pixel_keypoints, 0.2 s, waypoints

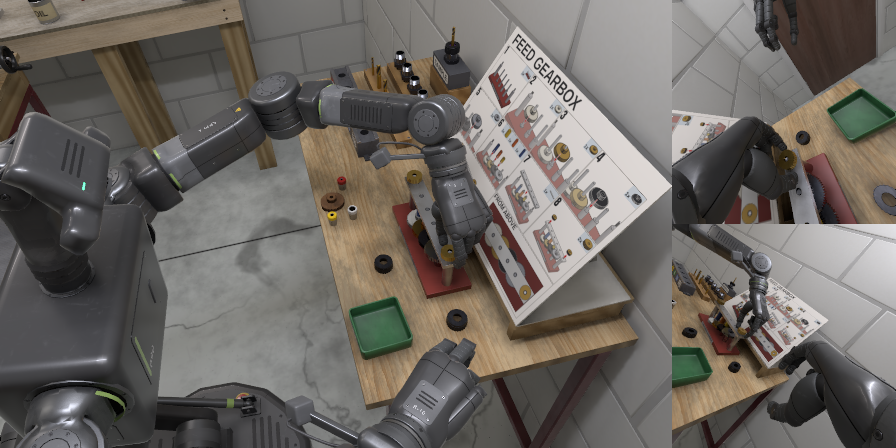R 138 199 633, 40 26 88, 49 -87 3, 51, tips 15 14 124, 23 79 126, 6 79 125, -10 40 66, -21 39 59. L 192 45 842, 10 66 75, -32 -69 65, 22, tips 15 -22 124, 15 -73 126, 6 -44 65, -10 -42 57, -22 -41 52. Base. Camera 782, -10 -66 -74

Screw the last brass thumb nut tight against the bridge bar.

R582736499594770499620697499t500501500i500501499m500499500r500500500l500500499 L618464499602527498623550500t500501500i500500499m500500506r500501504l501501503 B500500500
